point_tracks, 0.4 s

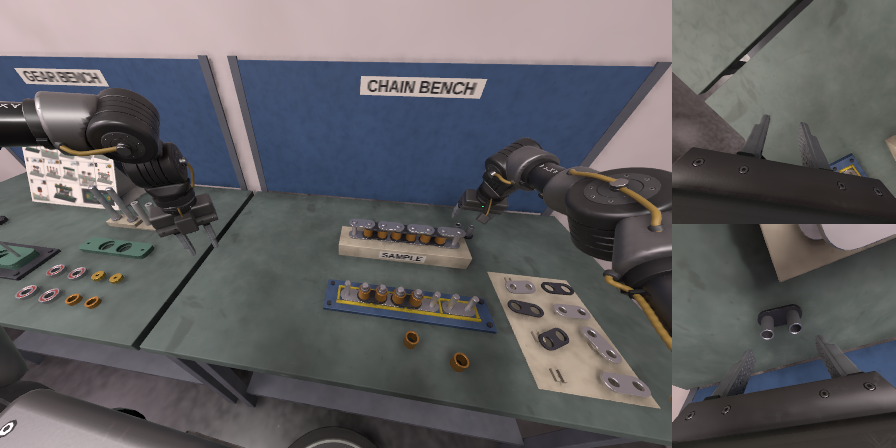R 449 -24 755, 10 45 89, -97 -17 19, 83. L -318 52 536, 0 75 66, 86 -34 39, 39. Base. Camera 563, 0 -75 -66
0: (486.2, 196.2, 0.648)
1: (485.2, 218.4, 0.745)
2: (452.0, 213.4, 0.765)
10: (179.2, 204.2, 0.457)
11: (215.3, 240.1, 0.548)
12: (188.4, 249.4, 0.525)
base: (0.000, 0.000, 0.000)

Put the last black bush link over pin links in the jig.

0: (483.4, 201.5, 0.661)
1: (482.9, 222.7, 0.757)
2: (450.3, 217.5, 0.778)
10: (179.2, 204.2, 0.457)
11: (215.3, 240.1, 0.548)
12: (188.5, 249.4, 0.525)
